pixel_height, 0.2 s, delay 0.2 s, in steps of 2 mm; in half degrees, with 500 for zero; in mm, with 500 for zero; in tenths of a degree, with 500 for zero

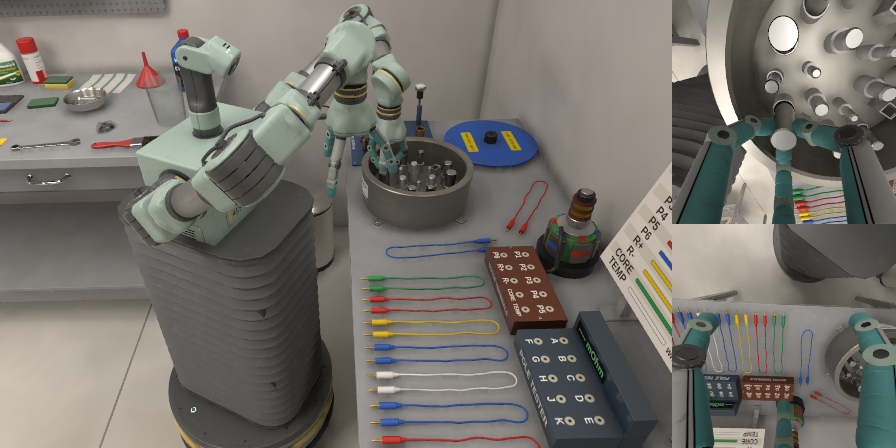R 15 544 853, 0 100 0, 45 0 89, 142, tips 0 -82 147, 71 41 147, -71 41 147. L 112 734 1155, -2 100 -1, 96 2 27, 21, tips 0 18 145, 16 -10 145, -16 -9 145. Base. Camera 1707, -2 63 78, 100 2 0

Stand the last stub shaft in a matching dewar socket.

R350167581500500500500 L384170480500500500485t500479488i471518478m528516479 B500500500
